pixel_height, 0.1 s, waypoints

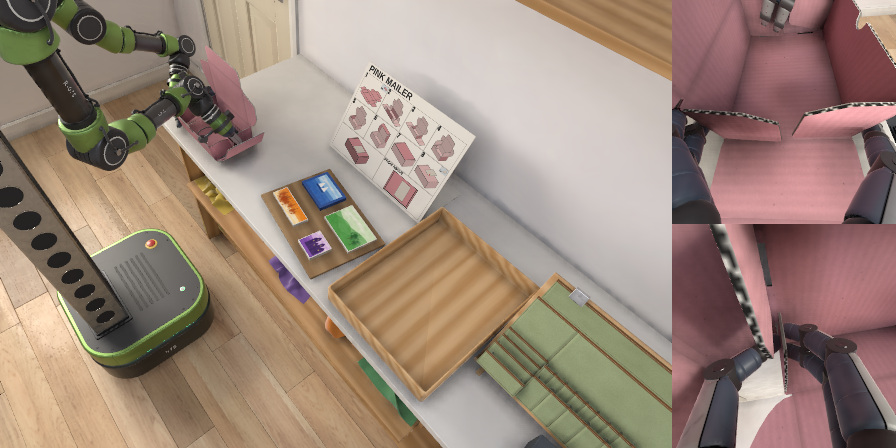R -281 1055 1128, 29 89 36, -65 -9 76, 0, tips 0 -10 144, 12 5 146, -12 4 146. L -424 1060 1261, 58 54 -61, -78 15 -61, 126, tips 0 87 137, 12 -91 136, -12 -79 142. Base. Camera 1089, 3 80 60, 100 -4 0

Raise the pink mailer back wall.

R237139032500500501501t500511496i500486492m500490496 L202113023501501500500t500491505i500505502m500506503 B501500500
